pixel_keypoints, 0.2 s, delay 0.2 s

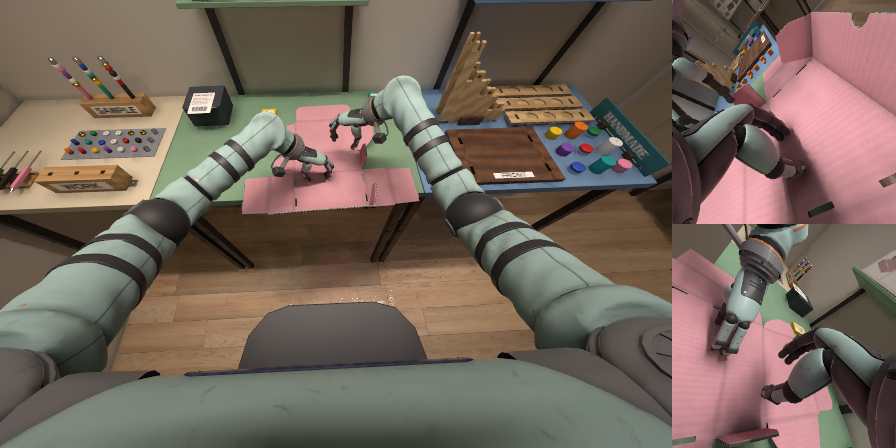R 23 -234 635, -13 39 91, -88 -46 7, 44, tips 13 11 104, 18 68 105, 3 68 105. L -55 -139 666, 0 45 89, -97 22 -11, 40, tips 12 -13 104, 18 -66 105, 3 -66 105. Base. Camera 546, 1 -45 -89

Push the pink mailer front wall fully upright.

R515328465521397458496373478t500487500i500513500m500513500 L477389525469437520492430522t493500500i500498500m500499501 B500500500
